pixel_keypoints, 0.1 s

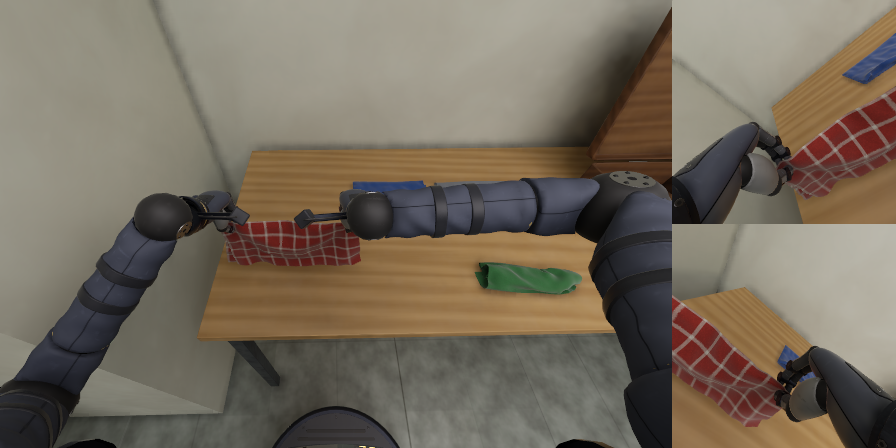R 29 4 628, 0 53 85, -8 -85 53, 0, tips 16 40 122, 23 53 124, 6 52 124, -10 43 56, -22 42 51. L -240 6 627, 0 53 85, 1 85 -53, 0, tips 15 -42 123, 23 -54 125, 6 -54 123, -11 -43 56, -22 -42 51. Base. Head 0 50. Camera 681, 0 -64 -77

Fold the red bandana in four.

R514452500t500507497i499497499m500497498r500500500l500500500 L375453500t501493498i499504499m500502499r500500500l501501501 B500500500 E500501
